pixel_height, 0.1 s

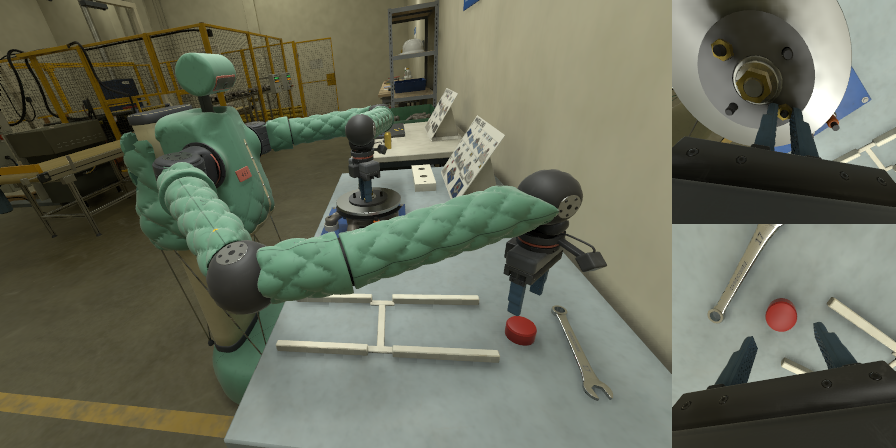R 313 432 451, 0 100 0, -81 0 -58, 72. L 51 375 900, 0 100 0, 43 0 -90, 17. Base. Camera 535, -6 45 89, 99 12 0

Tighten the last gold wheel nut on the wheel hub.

R525297103500500500500 L366196159500550500497 B500500500
